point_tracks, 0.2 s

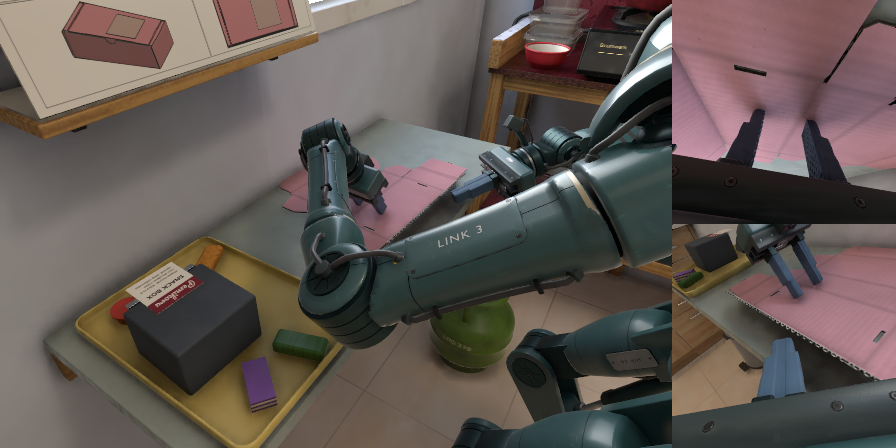R 229 -54 831, -90 43 2, -25 -55 80, 0. L 64 -40 849, 38 40 84, -78 -35 52, 40. Base. Camera 475, -2 -82 -58
0: (517.1, 166.3, 0.829)
1: (460.8, 196.8, 0.823)
2: (455.8, 191.4, 0.839)
10: (345.9, 170.9, 0.749)
11: (355.8, 196.9, 0.865)
12: (381.9, 207.3, 0.833)
base: (0.000, 0.000, 0.000)

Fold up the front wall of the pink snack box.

0: (513.0, 165.9, 0.832)
1: (456.9, 196.4, 0.827)
2: (452.0, 191.0, 0.842)
10: (345.8, 175.5, 0.755)
11: (355.3, 201.4, 0.870)
12: (381.3, 211.8, 0.839)
